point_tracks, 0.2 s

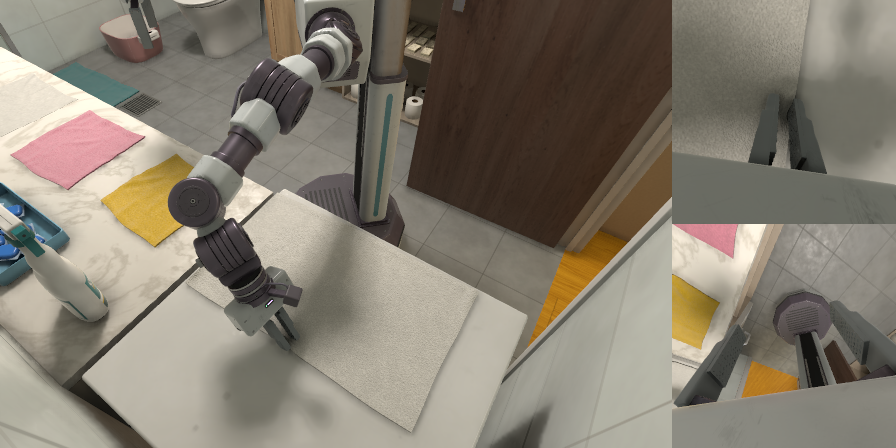R -466 -480 993, 0 63 77, -18 -76 62, 104. L -80 215 711, 40 79 47, -62 61 -50, 14. Camera 1540, 0 -64 -77
0: (129.8, -22.2, 0.900)
1: (146.0, 42.9, 0.954)
2: (151.4, 20.2, 1.031)
10: (258.1, 295.7, 0.655)
11: (284.3, 350.0, 0.703)
12: (296.9, 335.8, 0.719)

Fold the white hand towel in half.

0: (129.6, -22.0, 0.900)
1: (145.8, 43.2, 0.954)
2: (151.2, 20.4, 1.031)
10: (261.0, 296.4, 0.659)
11: (287.7, 348.6, 0.710)
12: (297.6, 337.5, 0.723)
